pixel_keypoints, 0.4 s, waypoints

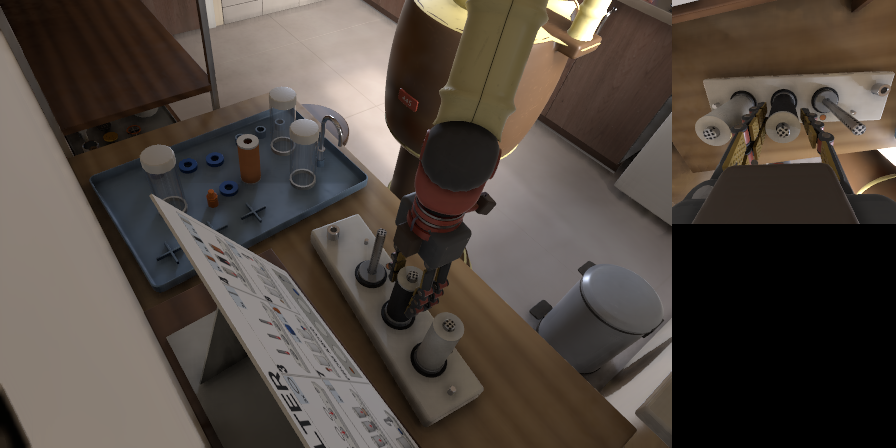R 113 100 701, -8 64 77, -48 -70 53, 54. Base. Camera 720, 8 -63 -77

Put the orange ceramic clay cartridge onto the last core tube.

R595469420590579429562524433 B500500500
